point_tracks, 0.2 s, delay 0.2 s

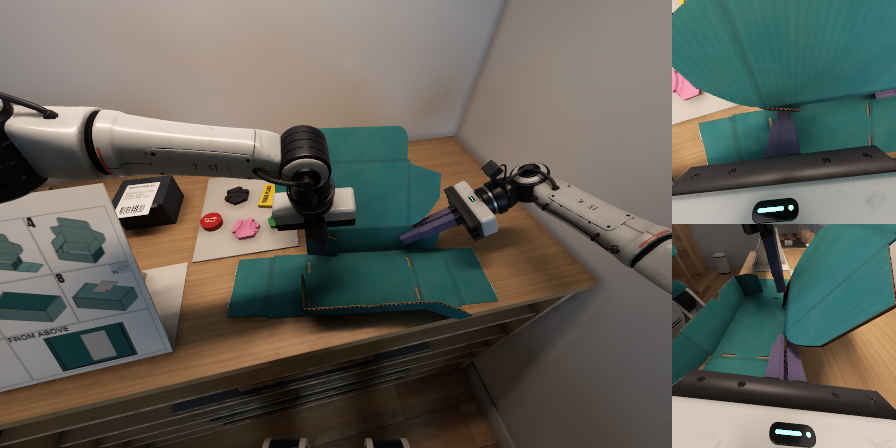R 155 28 578, -86 42 28, -7 -65 76, 3. L -29 45 545, 4 49 87, 100 -8 0, 0. Base. Head 0 49. Camera 497, 0 -66 -75
0: (457.8, 212.4, 0.544)
1: (405.8, 239.1, 0.570)
2: (403.0, 232.2, 0.587)
10: (315.3, 215.2, 0.441)
11: (326.0, 244.1, 0.545)
12: (316.6, 244.8, 0.545)
base: (0.000, 0.000, 0.000)
head: (0.001, 0.849)

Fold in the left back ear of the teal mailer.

0: (457.2, 212.6, 0.545)
1: (405.1, 239.1, 0.571)
2: (402.7, 233.0, 0.586)
10: (273.8, 213.3, 0.391)
11: (293.2, 245.2, 0.496)
12: (282.7, 245.9, 0.496)
